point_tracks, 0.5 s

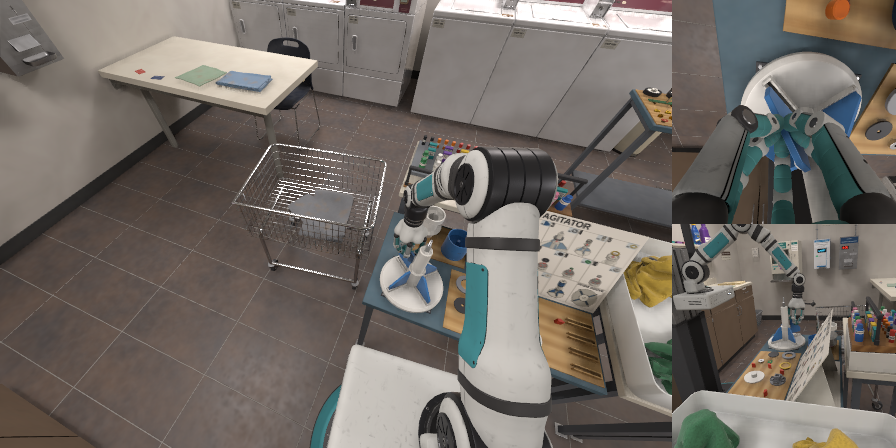R 252 96 949, 5 70 71, 37 64 -67, 10, tips 0 -12 144, 10 -3 146, 10 11 145, -9 9 145, -9 -4 147. Base. Camera 1644, 0 -62 -79
0: (410.8, 226.7, 0.865)
1: (403.5, 247.1, 0.960)
2: (408.1, 253.1, 0.939)
3: (0.000, -0.012, 0.144)
4: (0.010, -0.003, 0.146)
5: (0.010, 0.011, 0.145)
6: (-0.009, 0.009, 0.145)
7: (-0.009, -0.004, 0.147)
base: (0.000, 0.000, 0.000)

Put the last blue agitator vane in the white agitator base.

0: (410.3, 229.2, 0.873)
1: (403.7, 250.1, 0.964)
2: (406.7, 254.1, 0.951)
3: (-0.001, -0.009, 0.142)
4: (-0.003, -0.001, 0.139)
5: (-0.001, 0.008, 0.140)
6: (0.004, 0.002, 0.138)
7: (0.002, 0.000, 0.140)
